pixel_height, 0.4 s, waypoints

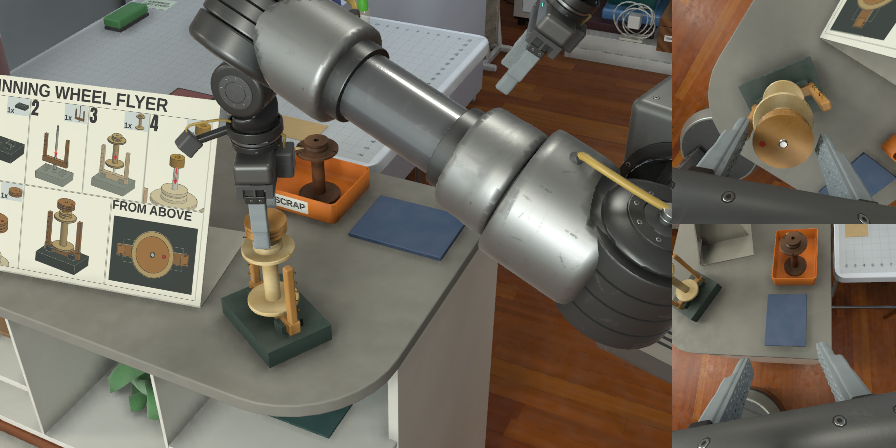R 218 609 1211, -53 84 13, 24 0 97, 66. L -124 715 1015, 0 100 0, 5 0 100, 68. Camera 898, -3 58 81, 100 4 0

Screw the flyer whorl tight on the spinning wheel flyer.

R508071289 L265222183
